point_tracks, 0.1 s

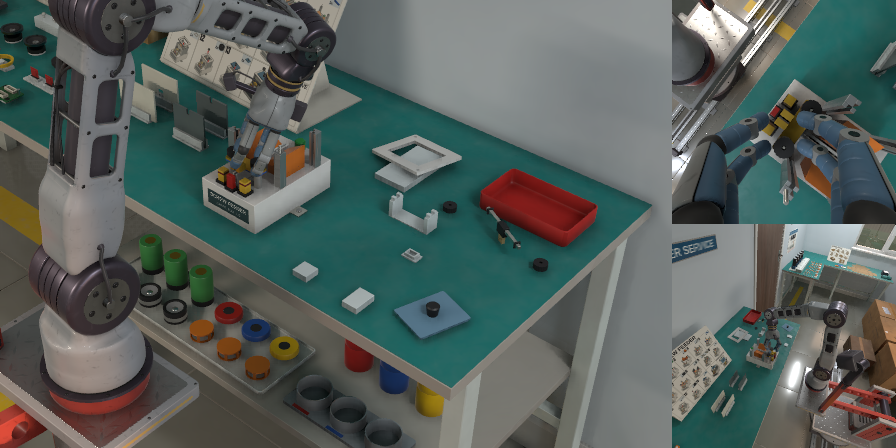R -148 -113 1796, -40 72 56, 5 -60 80, 30, tips 18 -23 147, 18 22 146, -18 23 147, -18 -24 147. Base. Camera 1100, 2 -80 -59
0: (273.3, 99.8, 1.728)
1: (245.8, 164.0, 1.776)
2: (249.2, 148.0, 1.816)
3: (0.018, -0.023, 0.147)
4: (0.018, 0.022, 0.146)
5: (-0.018, 0.023, 0.147)
6: (-0.018, -0.024, 0.147)
base: (0.000, 0.000, 0.000)

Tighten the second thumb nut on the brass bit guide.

0: (273.6, 98.3, 1.732)
1: (248.4, 164.8, 1.774)
2: (247.1, 148.7, 1.814)
6: (-0.018, -0.024, 0.146)
